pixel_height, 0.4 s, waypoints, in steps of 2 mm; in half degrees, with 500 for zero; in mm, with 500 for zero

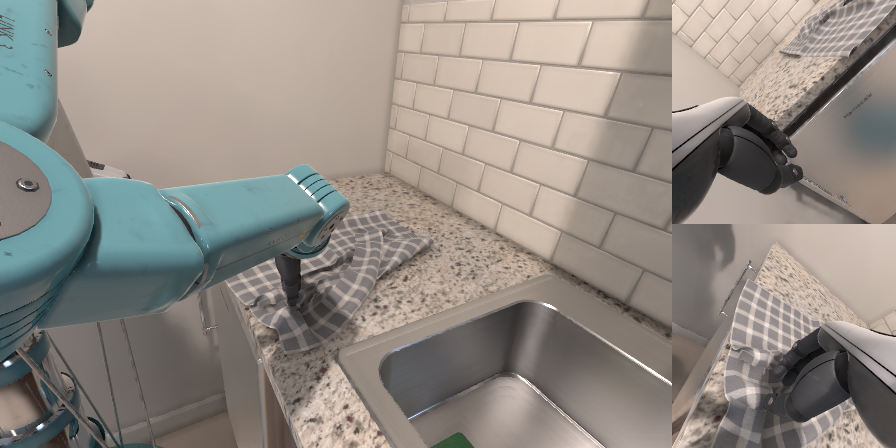R -55 357 459, 0 100 0, -18 0 98, 21, tips 15 29 125, 21 65 125, 4 65 125. L -453 368 722, 16 98 7, -90 18 -41, 10, tips 15 -34 124, 21 -59 125, 4 -60 125. Camera 1324, 2 46 89, 100 -5 0

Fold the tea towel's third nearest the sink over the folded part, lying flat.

R284301481499471500499t500500500i500500500m500500499 L123214478500500500501t500500500i500500500m500500500
